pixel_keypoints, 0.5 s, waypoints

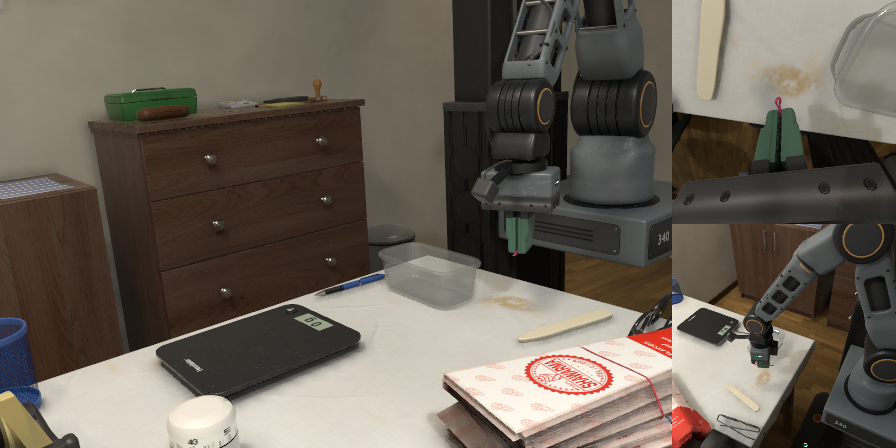R 260 25 887, 7 97 25, -86 -7 51, 2. Camera 353, -7 -97 -25

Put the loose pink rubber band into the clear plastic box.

R591413568600531570588531561
